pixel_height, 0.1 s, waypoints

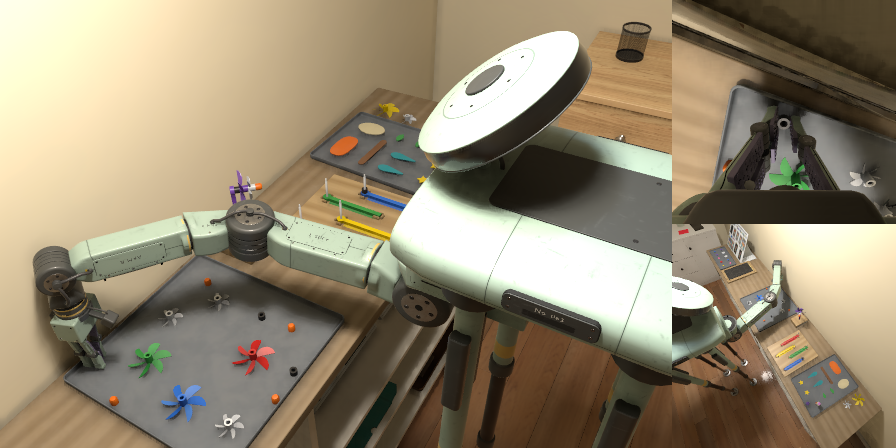R -548 1015 803, 0 100 0, 20 0 98, 14. Base. Camera 1041, -3 65 76, 100 5 0

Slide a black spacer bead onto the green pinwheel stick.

R101345044500502500486 B500500500
